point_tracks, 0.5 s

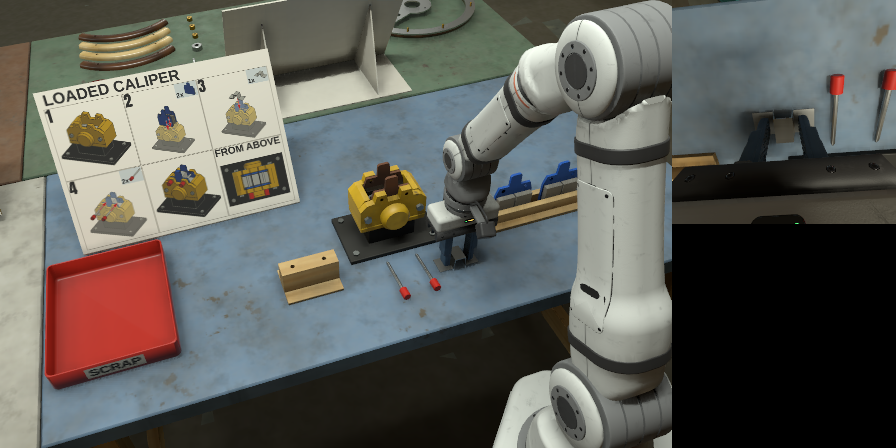R 215 54 1108, 4 71 70, -95 24 -19, 34. Base. Camera 1661, -4 -71 -70
0: (462.8, 204.0, 1.024)
1: (469.6, 249.8, 1.113)
2: (442.1, 257.3, 1.103)
base: (0.000, 0.000, 0.000)

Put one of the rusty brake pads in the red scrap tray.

0: (464.5, 176.9, 0.988)
1: (466.8, 226.3, 1.078)
2: (447.7, 234.2, 1.066)
